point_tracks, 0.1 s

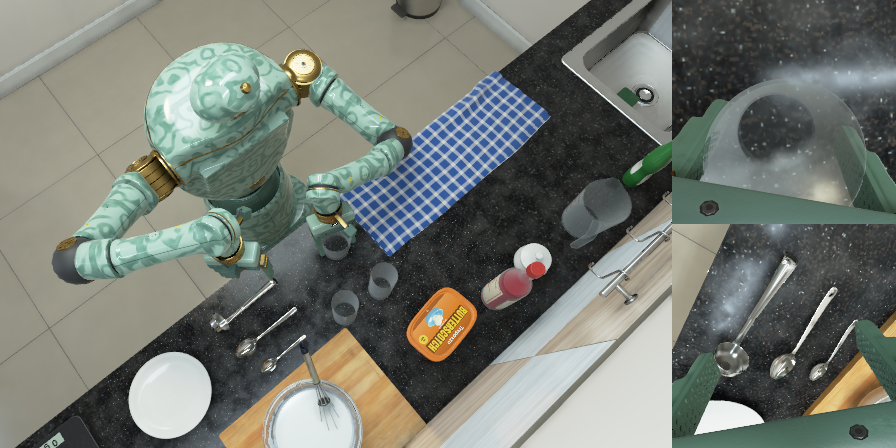R -203 109 1115, 12 45 89, 99 3 -15, 100. L 2 52 1282, 15 63 76, -91 39 -14, 78. Camera 1280, -1 -33 -94
0: (229.1, 249.9, 1.009)
1: (220.2, 269.8, 1.124)
2: (271.2, 272.1, 1.106)
10: (328.6, 213.4, 1.190)
11: (318.7, 250.5, 1.275)
12: (352.9, 235.8, 1.289)

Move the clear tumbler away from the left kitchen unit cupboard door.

0: (229.2, 249.8, 1.009)
1: (220.3, 269.8, 1.124)
2: (271.3, 272.0, 1.106)
10: (332.3, 211.8, 1.179)
11: (324.0, 248.5, 1.265)
12: (355.0, 235.2, 1.277)
